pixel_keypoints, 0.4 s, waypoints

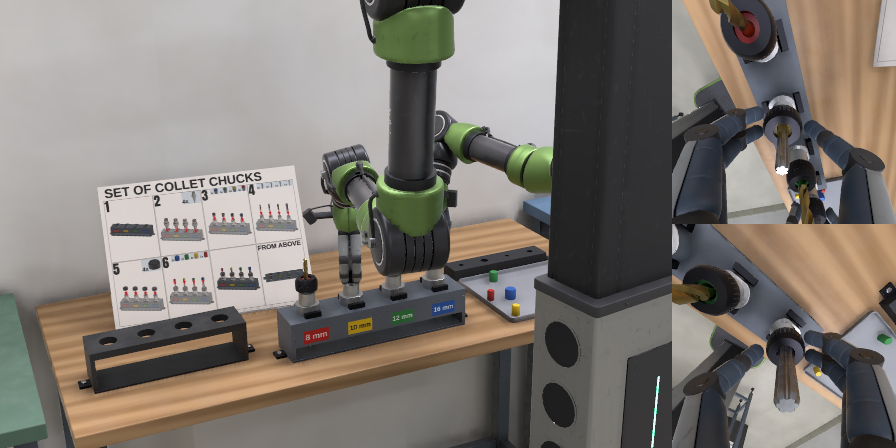R 193 57 1901, 4 94 35, 37 -33 87, 44, tips 0 -31 145, 12 30 147, -12 30 146. L 27 87 1842, 4 94 35, -1 -34 94, 44, tips 0 31 145, 12 -30 147, -12 -30 146. Base. Camera 1690, -3 -94 -35

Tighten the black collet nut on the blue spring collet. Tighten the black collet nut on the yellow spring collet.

R595457500591550502599535498t500504500i500495500m500495500 L511478500513557498513575502t500496500i500505500m500505500 B500500500
